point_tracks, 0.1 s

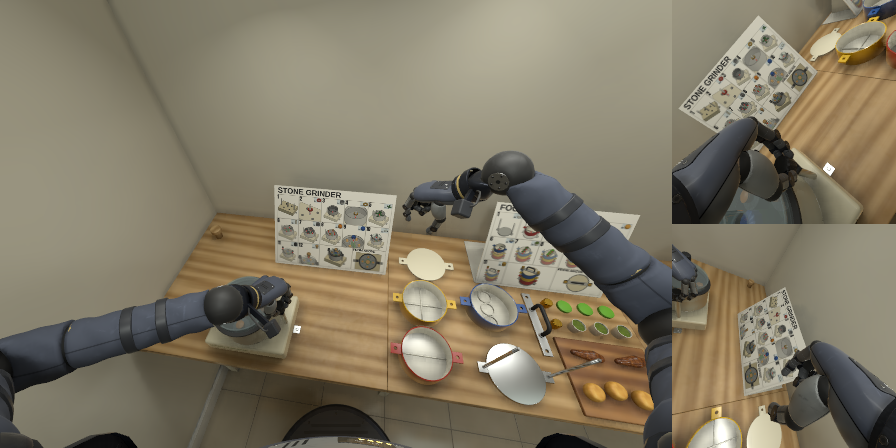R 200 -3 606, 0 66 75, -71 -53 47, 27, tips 14 18 124, 15 75 126, 6 44 74, -10 40 66, -22 39 60. L -149 223 678, 0 67 75, -51 64 -57, 17, tips 15 -28 124, 23 -58 125, 5 -63 125, -10 -43 56, -22 -42 51. Base. Head 0 49. Camera 830, 0 -66 -75
0: (432.2, 183.1, 0.516)
1: (426.4, 227.1, 0.595)
2: (409.7, 217.0, 0.617)
3: (0.014, 0.018, 0.124)
4: (0.015, 0.075, 0.126)
5: (0.006, 0.044, 0.074)
6: (-0.010, 0.040, 0.066)
7: (-0.022, 0.039, 0.060)
10: (271.4, 283.9, 0.589)
11: (275.5, 311.2, 0.668)
12: (284.3, 299.9, 0.689)
13: (0.015, -0.028, 0.124)
14: (0.023, -0.058, 0.125)
15: (0.005, -0.063, 0.125)
16: (-0.010, -0.043, 0.056)
17: (-0.022, -0.042, 0.051)
base: (0.000, 0.000, 0.000)
head: (0.001, 0.850)

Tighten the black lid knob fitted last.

0: (431.7, 182.9, 0.517)
1: (426.1, 227.0, 0.596)
2: (409.3, 216.8, 0.618)
3: (0.014, 0.017, 0.124)
6: (-0.010, 0.040, 0.065)
7: (-0.022, 0.040, 0.059)
10: (270.7, 282.9, 0.590)
11: (276.7, 307.5, 0.674)
12: (282.0, 300.9, 0.686)
13: (0.013, -0.063, 0.109)
14: (0.021, -0.043, 0.119)
15: (0.005, -0.045, 0.116)
16: (-0.011, -0.042, 0.056)
17: (-0.021, -0.041, 0.052)
head: (-0.001, 0.848)
